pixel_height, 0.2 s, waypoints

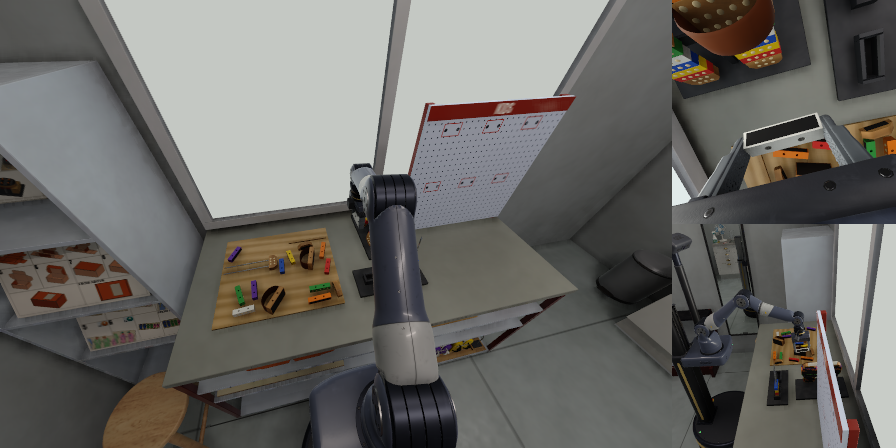R 90 622 698, 1 100 7, 26 7 -96, 77. Base. Head -12 43. Camera 843, 0 68 73, 100 0 0

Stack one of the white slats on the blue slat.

R367220234484460495489 B500500500
